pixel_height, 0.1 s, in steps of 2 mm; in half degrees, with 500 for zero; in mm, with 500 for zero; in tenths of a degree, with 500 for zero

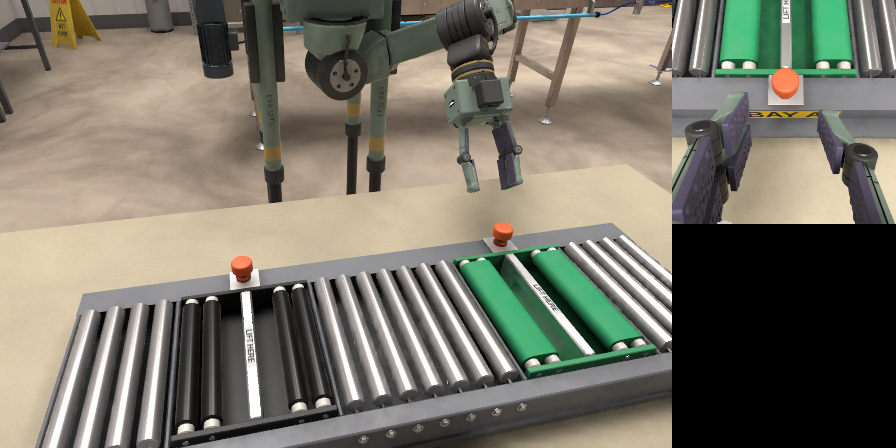R 236 354 615, 15 75 -65, -98 1 -21, 50. Base. Camera 1307, 0 58 81, 100 -1 0

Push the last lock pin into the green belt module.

R485154489516500504500 B500500500
